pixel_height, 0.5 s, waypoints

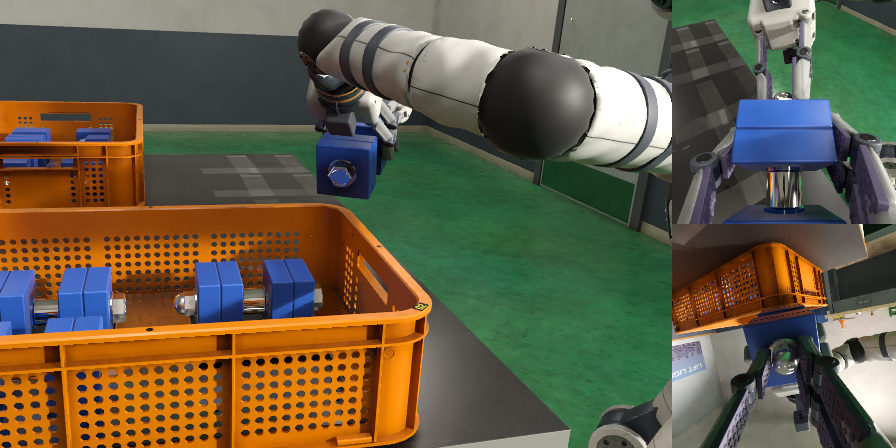R 53 171 992, -25 21 -95, 94 -19 -29, 24. L 42 173 942, 20 59 78, 97 -1 -25, 69. Camera 363, 2 30 95, 100 -5 0

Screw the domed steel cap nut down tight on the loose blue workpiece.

R366131191500500500514 L359136191500499500490
